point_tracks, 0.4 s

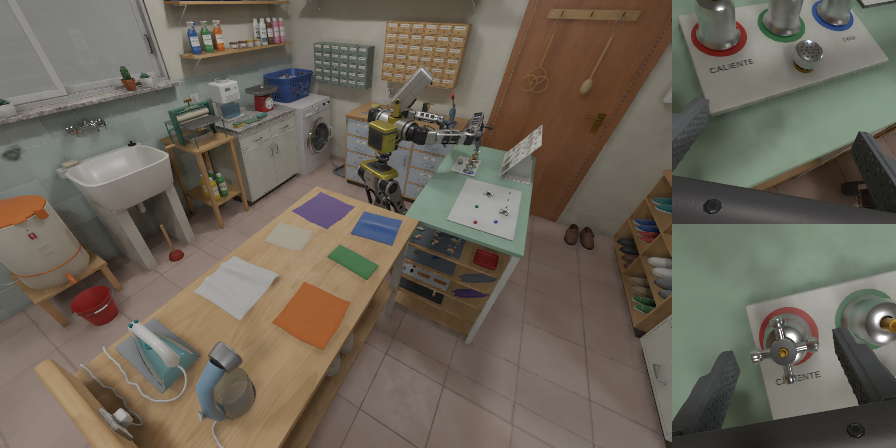R 1023 -552 2012, 25 84 48, -53 53 -67, 73. L 867 -598 2104, 33 93 -15, -90 27 -34, 110. Base. Camera 1797, 1 -78 -63
0: (477.3, 129.4, 1.955)
1: (478.5, 143.9, 2.043)
2: (476.1, 148.4, 1.981)
10: (444.1, 129.4, 2.122)
11: (443.7, 145.0, 2.082)
12: (456.9, 142.0, 2.126)
base: (0.000, 0.000, 0.000)

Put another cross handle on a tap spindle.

0: (479.8, 128.9, 1.891)
1: (481.0, 143.9, 1.979)
2: (478.6, 148.5, 1.917)
